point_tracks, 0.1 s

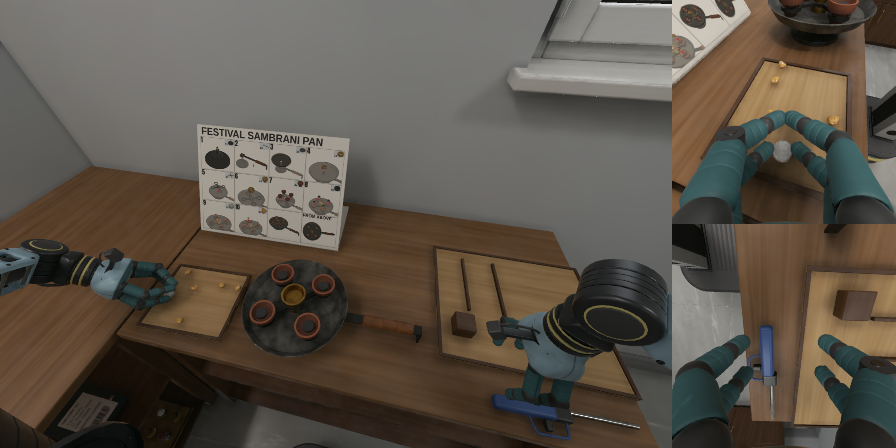R 300 237 438, 0 70 71, 17 -70 69, 66, tips 19 -41 132, 19 41 131, -19 41 131, -19 -41 131. L -389 149 612, 80 36 48, 10 70 -70, 0, tips 19 7 131, 19 -5 131, -19 -18 131, -19 15 131. Base. Head 12 45. Camera 582, 0 -71 -71
0: (560.0, 337.0, 0.353)
1: (524.9, 395.8, 0.409)
2: (508.8, 339.9, 0.468)
3: (0.019, -0.041, 0.132)
4: (0.019, 0.041, 0.131)
5: (-0.019, 0.041, 0.131)
6: (-0.019, -0.041, 0.131)
10: (103.3, 273.8, 0.555)
11: (165.2, 291.4, 0.605)
12: (168.1, 283.9, 0.619)
13: (0.019, 0.007, 0.131)
14: (0.019, -0.005, 0.131)
15: (-0.019, -0.018, 0.131)
16: (-0.019, 0.015, 0.131)
base: (0.000, 0.000, 0.000)
head: (0.210, 0.784)

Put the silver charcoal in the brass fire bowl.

0: (559.9, 337.0, 0.353)
1: (524.9, 395.8, 0.409)
2: (508.8, 339.9, 0.468)
5: (-0.019, 0.042, 0.131)
6: (-0.019, -0.042, 0.131)
10: (101.8, 272.8, 0.553)
11: (164.1, 290.5, 0.603)
12: (167.1, 283.0, 0.617)
13: (0.019, 0.003, 0.130)
14: (0.019, 0.001, 0.129)
15: (-0.019, -0.011, 0.129)
16: (-0.019, 0.008, 0.129)
